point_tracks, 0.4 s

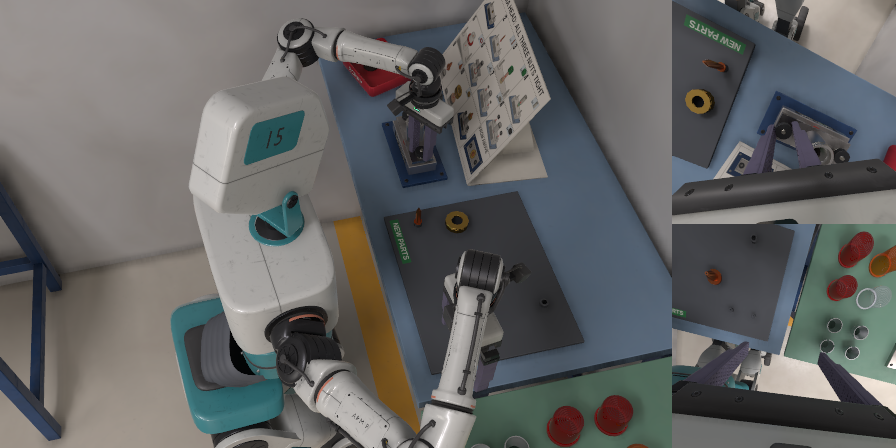R 228 224 1376, 4 59 81, 32 76 -57, 128. L 198 -171 1802, 4 59 81, -72 -54 44, 30. Base. Camera 1425, -4 -59 -81
0: (470.2, 316.2, 1.279)
1: (447.0, 315.0, 1.418)
2: (481.3, 386.1, 1.334)
10: (422.6, 112.8, 1.705)
11: (411.8, 143.8, 1.813)
12: (428.4, 154.7, 1.791)
base: (0.000, 0.000, 0.000)

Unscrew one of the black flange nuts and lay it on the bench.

0: (470.1, 316.1, 1.279)
1: (446.9, 315.0, 1.418)
2: (481.2, 386.1, 1.334)
10: (422.4, 112.6, 1.705)
11: (416.4, 147.2, 1.806)
12: (423.6, 151.0, 1.798)
